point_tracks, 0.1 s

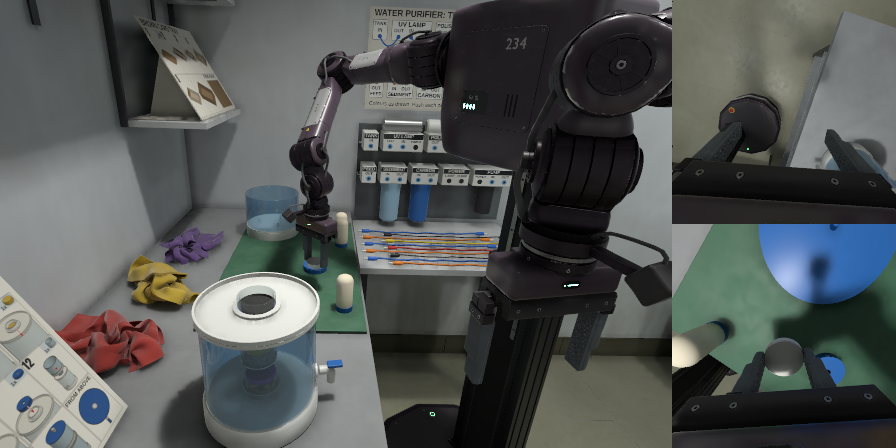R -54 95 1033, -3 93 36, -73 -27 62, 50. L 200 144 401, -3 93 37, -98 4 -19, 110. Base. Camera 1322, 3 -93 -36
0: (315.4, 216.4, 0.989)
1: (324.1, 262.5, 1.011)
2: (305.8, 254.0, 1.055)
10: (554.2, 258.1, 0.357)
11: (469.4, 367.7, 0.389)
12: (580.0, 354.3, 0.413)
base: (0.000, 0.000, 0.000)

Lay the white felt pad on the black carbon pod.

0: (313.2, 205.4, 0.951)
1: (321.0, 252.9, 0.976)
2: (304.7, 245.6, 1.014)
10: (554.5, 258.1, 0.357)
11: (469.6, 367.6, 0.389)
12: (580.1, 354.2, 0.413)
